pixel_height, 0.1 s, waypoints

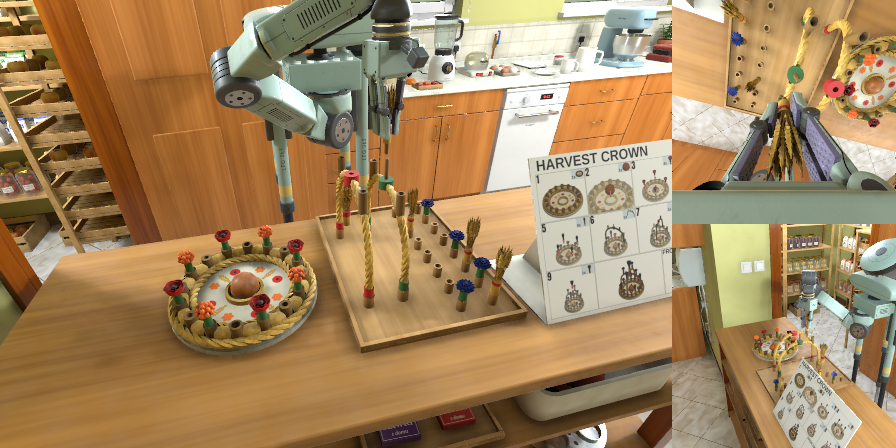R 90 216 675, 0 100 0, -87 0 -49, 17. Base. Camera 522, -2 54 84, 100 4 0

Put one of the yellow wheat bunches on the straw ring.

R350127310501490501492 B500500500
